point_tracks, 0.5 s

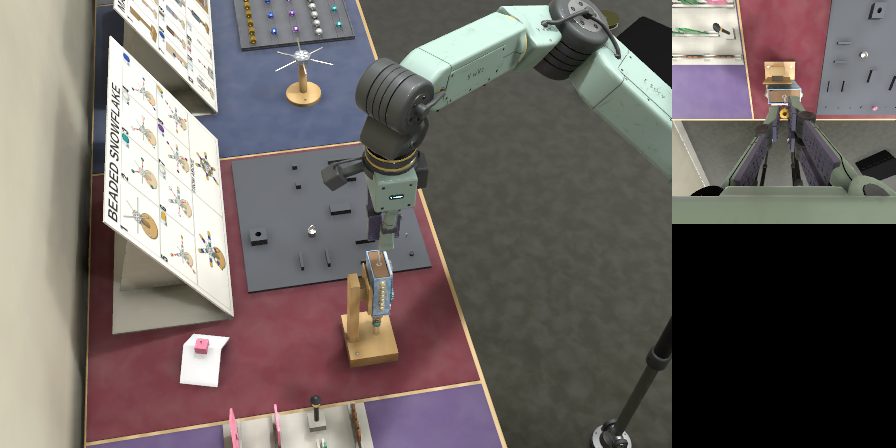R 67 15 1146, 0 66 75, -17 -74 65, 10. Base. Camera 1110, 0 -66 -75
0: (388.2, 171.9, 1.056)
1: (386.3, 242.0, 1.136)
2: (381.8, 225.5, 1.156)
base: (0.000, 0.000, 0.000)

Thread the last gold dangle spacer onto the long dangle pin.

0: (382.8, 183.3, 1.070)
1: (381.1, 251.1, 1.152)
2: (377.1, 236.0, 1.169)
